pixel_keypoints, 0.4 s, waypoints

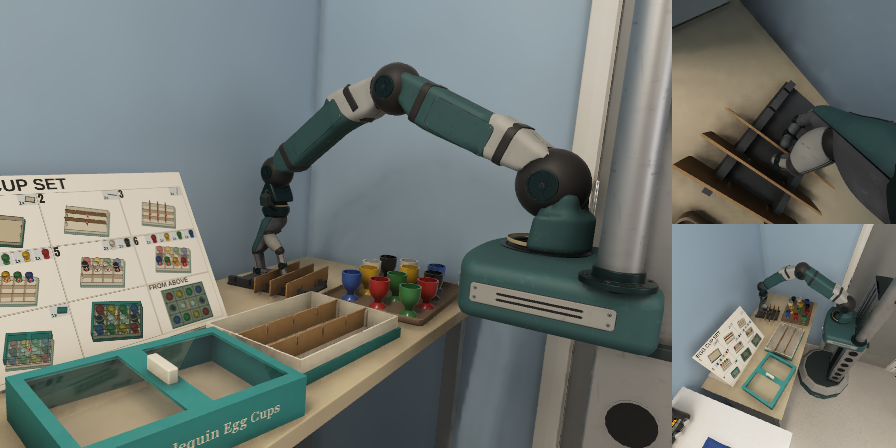R -127 116 1232, 48 87 -16, -73 49 48, 5, tips 15 41 124, 22 58 106, 5 63 109. Base. Camera 354, 6 -98 -16

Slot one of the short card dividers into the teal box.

R422506500447571501442575499t503515493i500500500m500500500 B500500500
